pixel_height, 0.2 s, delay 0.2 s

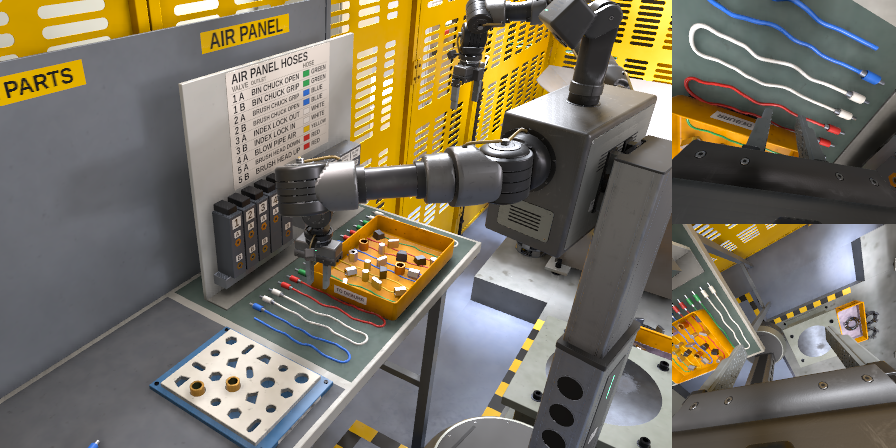R 427 569 1791, 0 100 0, 70 0 71, 110. L -28 849 1180, 0 100 0, -91 0 42, 33. Base. Camera 936, 1 50 87, 100 -2 0

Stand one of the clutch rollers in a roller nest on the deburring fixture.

R464101366 L342264079500500500500 B500500500
